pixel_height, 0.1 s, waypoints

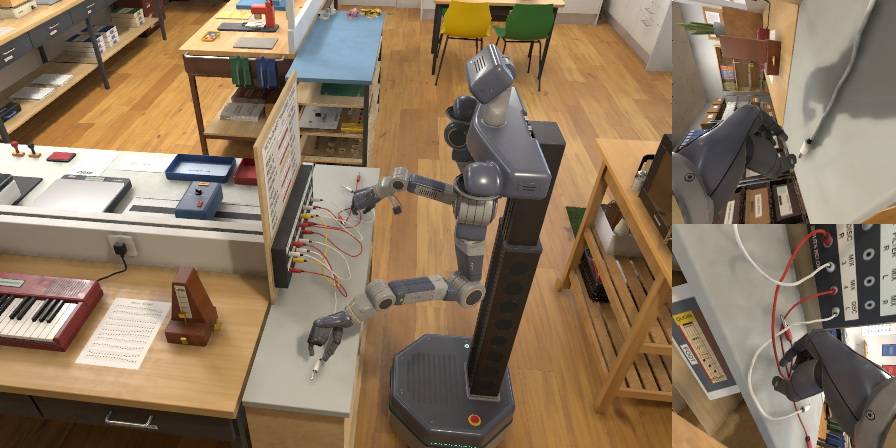R 87 1201 1638, -12 87 48, -97 0 -25, 8, tips 15 30 124, 16 63 126, 6 43 74, -10 40 66, -21 39 59. L -54 1174 938, -31 70 -64, 94 11 -33, 13, tips 15 -27 124, 15 -66 125, 7 -44 75, -10 -40 66, -22 -39 59. Base. Camera 1222, 0 61 79, 100 1 0

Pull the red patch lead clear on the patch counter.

R360212018500500500495t499504501i500494500m500500499r500500500l500500500 L318353049500500500501t500500499i500500500m500500500r500500499l500500500 B500500500
